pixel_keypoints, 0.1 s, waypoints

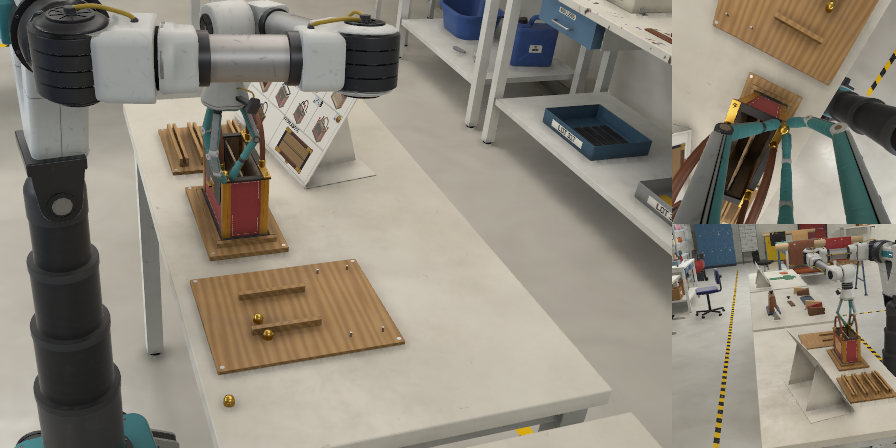R -211 -95 1547, -7 85 53, -97 7 -25, 13, tips 0 -13 199, 12 4 199, -9 10 200. Base. Camera 909, 8 -85 -53

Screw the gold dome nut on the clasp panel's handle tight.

R389338501399423502379425500t500496500i502502500m496502500 B500500500
